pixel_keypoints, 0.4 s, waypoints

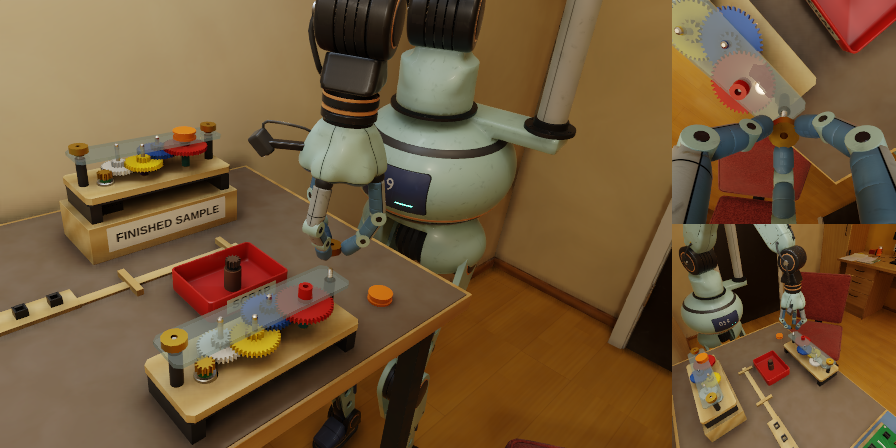R -3 21 624, -11 88 47, 49 -36 79, 20, tips 0 -19 146, 16 9 146, -15 8 146. Base. Camera 452, 10 -87 -48

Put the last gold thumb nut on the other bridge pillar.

R508413520490557528501545509t500507497i492495496m508495496 B500500500
